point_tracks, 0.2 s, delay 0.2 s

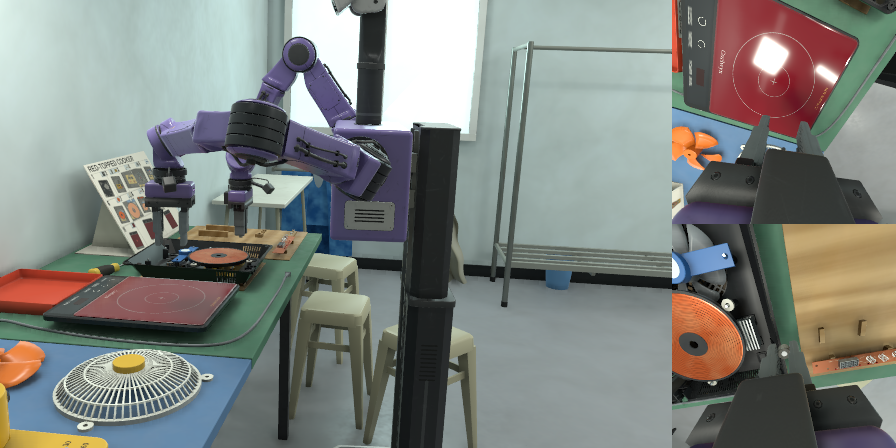R -278 19 1792, -3 97 23, 11 -23 97, 17. L -350 32 1306, -3 98 21, 100 2 7, 41. Base. Camera 510, 4 -97 -22
0: (239.7, 189.0, 1.764)
1: (238.3, 231.0, 1.774)
2: (241.6, 228.0, 1.810)
10: (169.1, 182.3, 1.281)
11: (184.9, 238.4, 1.308)
12: (156.0, 237.9, 1.304)
base: (0.000, 0.000, 0.000)

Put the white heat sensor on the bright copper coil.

0: (224.1, 194.8, 1.665)
1: (223.3, 238.5, 1.682)
2: (225.4, 236.8, 1.701)
10: (169.1, 182.3, 1.281)
11: (184.9, 238.4, 1.309)
12: (156.0, 237.8, 1.305)
